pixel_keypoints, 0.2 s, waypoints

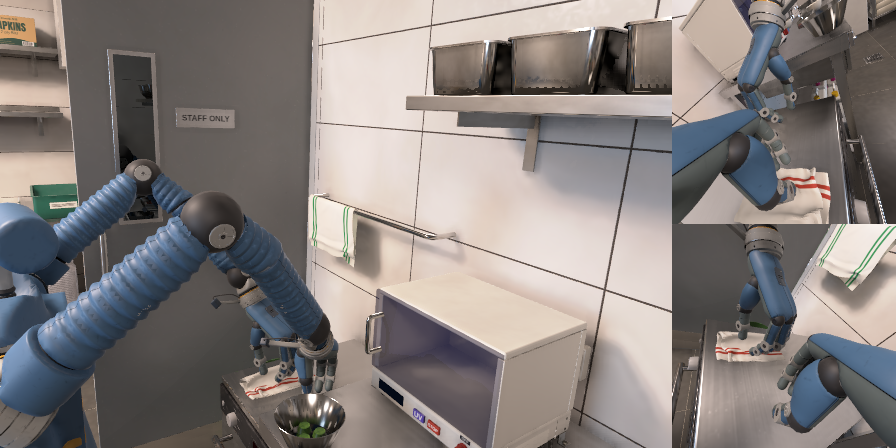R -73 470 1327, -4 96 29, 13 -28 95, 30, tips 26 47 198, 37 103 199, 7 103 199, -22 104 194. L -198 456 1453, -6 97 24, -91 -15 39, 35, tips 26 -44 198, 37 -105 199, 7 -105 199, -22 -105 193. Camera 859, 4 -97 -23

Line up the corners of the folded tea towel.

R475690500472754498475736504t500500499i500500500m500500500r500500500 L434665493422716488442720499t500501500i500500501m500500500r500501500
